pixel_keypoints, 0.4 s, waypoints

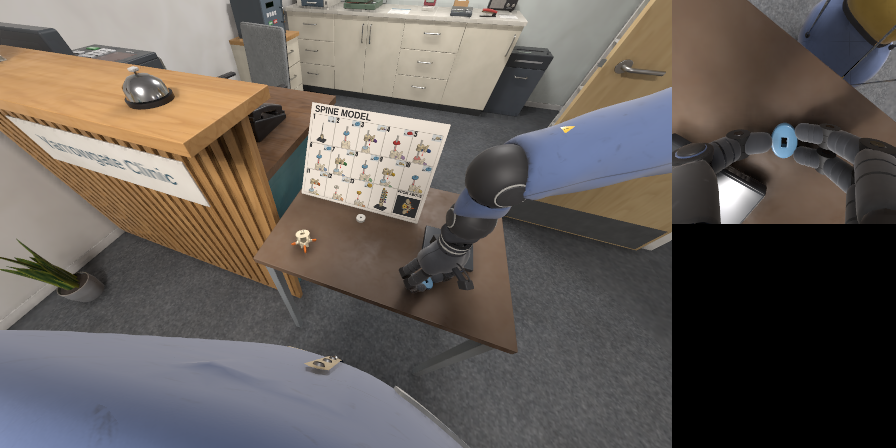R 243 156 605, 1 63 78, -98 16 -12, 25, tips 0 -25 158, 15 22 159, -15 23 160. Base. Camera 575, 0 -63 -78

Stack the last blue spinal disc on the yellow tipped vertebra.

R607546475596579478585583480t500502499i500498500m500497498 B500500500
